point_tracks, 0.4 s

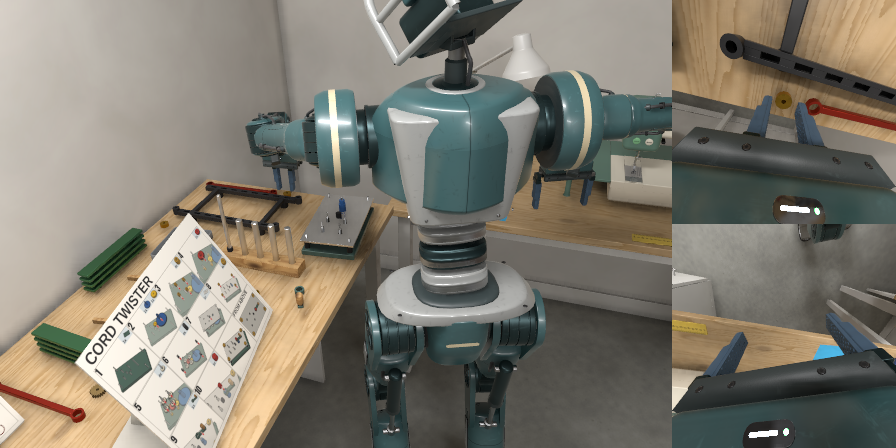R 561 -56 1390, 7 83 55, -100 8 2, 110. L -154 -117 1707, 7 83 55, -95 -12 30, 33. Base. Camera 869, -7 -83 -55
0: (566.3, 157.7, 1.324)
1: (584.8, 198.6, 1.389)
2: (532.8, 202.6, 1.392)
10: (280.1, 149.7, 1.641)
11: (276.9, 184.1, 1.715)
12: (292.8, 185.9, 1.699)
base: (0.000, 0.000, 0.000)

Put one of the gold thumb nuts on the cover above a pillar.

10: (280.7, 152.9, 1.649)
11: (277.6, 186.9, 1.723)
12: (293.2, 188.9, 1.706)
